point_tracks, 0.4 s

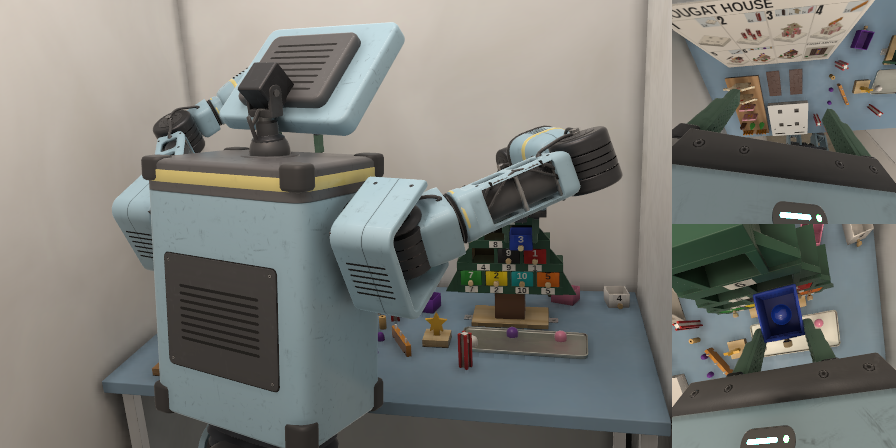R 413 28 1618, 18 76 62, 96 0 -29, 49. L -91 -164 1812, 8 96 28, 83 9 -55, 110. Base. Camera 765, -8 -96 -28
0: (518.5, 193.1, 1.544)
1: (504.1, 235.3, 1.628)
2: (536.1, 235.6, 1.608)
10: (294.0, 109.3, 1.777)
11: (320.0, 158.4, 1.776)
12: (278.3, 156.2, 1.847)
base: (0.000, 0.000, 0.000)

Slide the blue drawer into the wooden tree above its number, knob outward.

0: (518.2, 191.8, 1.548)
1: (504.8, 233.4, 1.633)
2: (534.0, 233.8, 1.615)
10: (294.0, 109.4, 1.778)
11: (320.0, 158.5, 1.776)
12: (278.3, 156.3, 1.847)
